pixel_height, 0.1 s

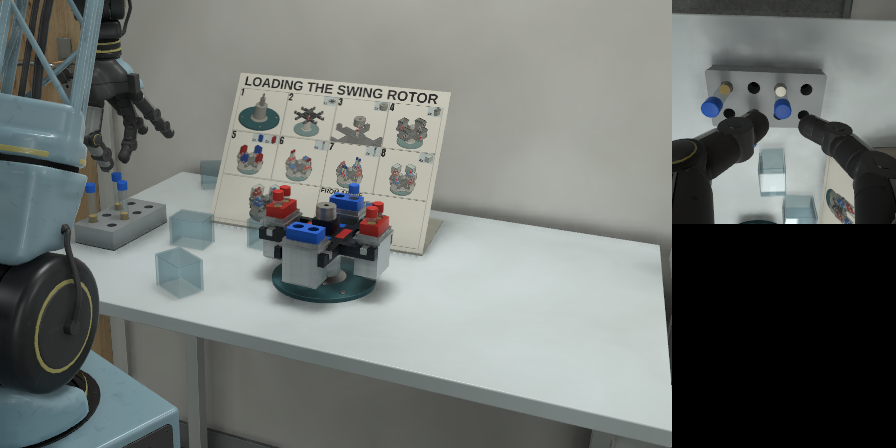R -386 373 1293, 2 100 5, 38 -5 92, 25, tips 0 -26 176, 30 125 157, 0 23 178, -30 125 157. Base. Camera 514, 1 36 93, 100 -3 0

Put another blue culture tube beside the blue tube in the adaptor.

R113155139500500500500t500500500i500500500m500500500r500500500
